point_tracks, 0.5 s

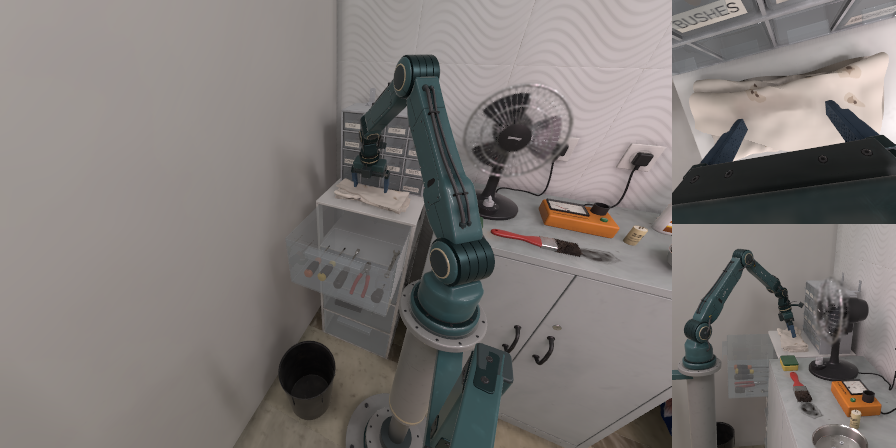R 133 -145 996, 13 64 76, 91 24 -35, 110. Camera 719, 0 -82 -57
0: (368.8, 159.6, 0.904)
1: (353.8, 182.2, 1.018)
2: (386.1, 188.5, 0.973)

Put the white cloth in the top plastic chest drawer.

0: (368.7, 166.8, 0.925)
1: (353.8, 188.4, 1.038)
2: (385.4, 194.9, 0.993)
